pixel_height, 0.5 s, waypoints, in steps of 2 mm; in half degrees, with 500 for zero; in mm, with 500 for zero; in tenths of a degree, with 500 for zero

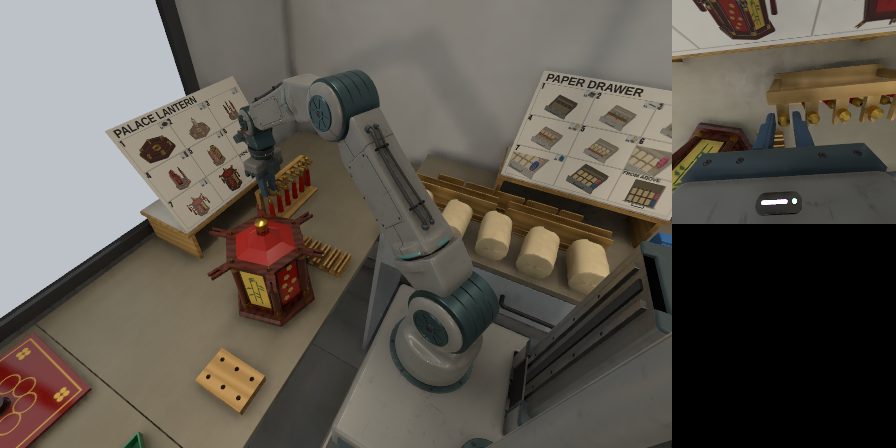R -197 581 747, 0 100 0, 50 0 87, 24. Base. Camera 1525, 1 70 72, 100 -1 0

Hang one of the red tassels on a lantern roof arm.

R267188474500500500476 B500500500
